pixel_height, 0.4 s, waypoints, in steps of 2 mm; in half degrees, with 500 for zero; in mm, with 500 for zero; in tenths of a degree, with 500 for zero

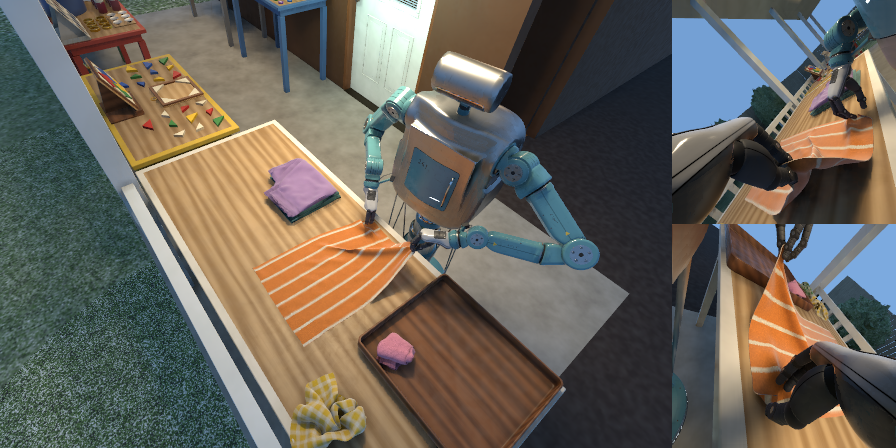R 189 1133 976, -1 100 -2, -15 -2 -99, 28, tips 15 25 124, 21 68 125, 4 69 125. L 328 1023 746, -42 90 8, 88 43 -18, 0, tips 14 -38 125, 22 -48 125, 3 -48 126. Base. Camera 1970, 3 77 64, 100 -4 0

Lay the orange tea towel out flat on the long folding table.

R368220405500499500499i500500500m500500500 L414246473t505472488i497516493m501509495
